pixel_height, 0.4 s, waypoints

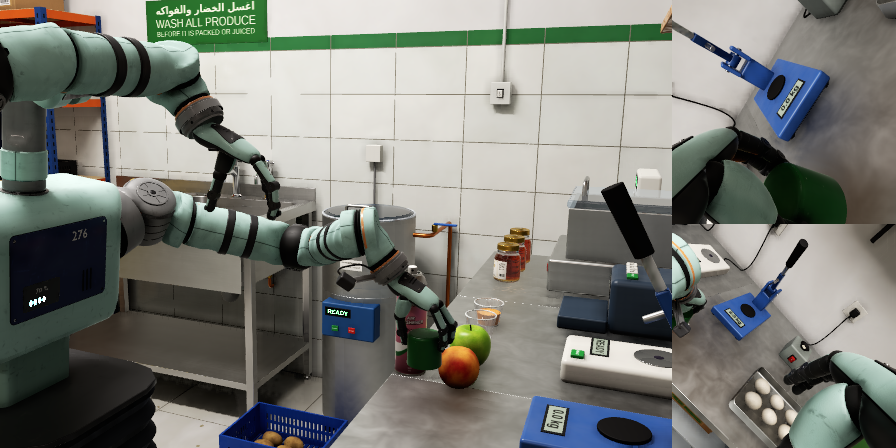R -126 145 867, 0 100 0, 92 0 -39, 81, tips 13 -10 103, 18 89 104, 3 89 105. L 142 385 1003, 11 98 14, -90 3 43, 49, tips 13 -9 105, 19 -70 105, 3 -71 105. Camera 486, 0 19 98, 100 0 0

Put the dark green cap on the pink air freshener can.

R241206340500500500500 L421257231500498500485t502466492i499518497m500516497
